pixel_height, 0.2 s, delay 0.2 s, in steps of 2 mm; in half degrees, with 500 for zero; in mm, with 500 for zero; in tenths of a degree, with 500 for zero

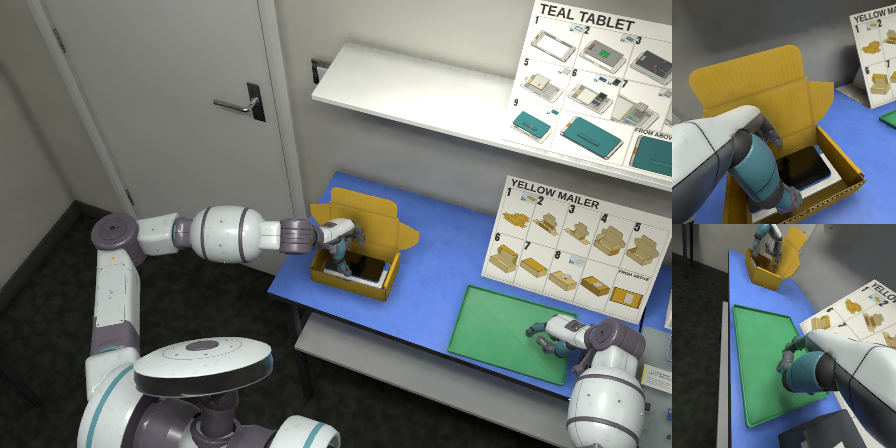R 447 1635 835, 0 100 0, -50 0 87, 0, tips 44 96 117, 40 137 149, 7 50 80. L -48 1599 1124, 32 94 -10, -41 4 -91, 53, tips 22 -8 153, 21 -108 154, 8 -54 93. Base. Camera 2487, -5 79 61, 100 6 0

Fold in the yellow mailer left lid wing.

R555352426500500500500t500500500i500500500m500500500 L351252454500500500500t500500500i500499500m500500501 B500500500
